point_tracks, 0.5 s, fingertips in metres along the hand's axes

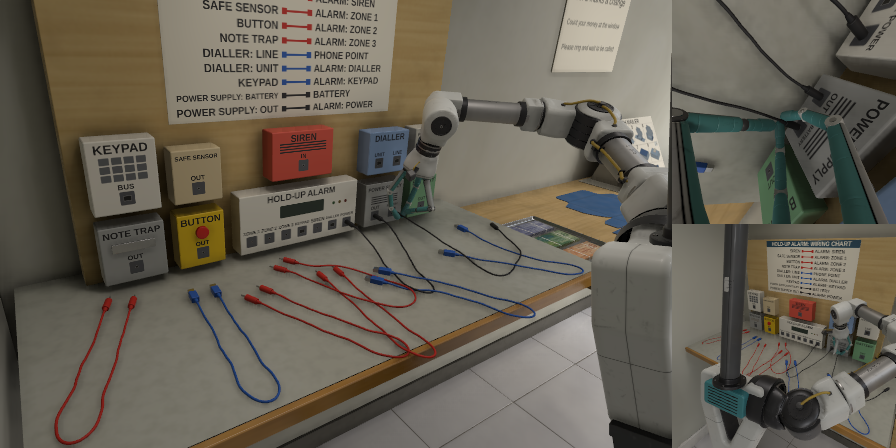R 173 -25 1242, -24 75 62, -51 -64 58, 11, tips 0 -19 167, 9 -5 197, -4 -5 194. Base. Camera 495, 5 -92 -39
0: (414.0, 177.8, 1.168)
1: (402.2, 217.2, 1.233)
2: (395.4, 210.0, 1.251)
3 thumb: (0.000, -0.019, 0.167)
4 index: (0.009, -0.005, 0.197)
5 middle: (-0.004, -0.005, 0.194)
base: (0.000, 0.000, 0.000)

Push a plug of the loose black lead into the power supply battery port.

0: (407.8, 175.4, 1.185)
1: (396.2, 214.1, 1.252)
2: (390.2, 207.7, 1.268)
4 index: (-0.002, -0.003, 0.194)
5 middle: (0.006, -0.006, 0.190)
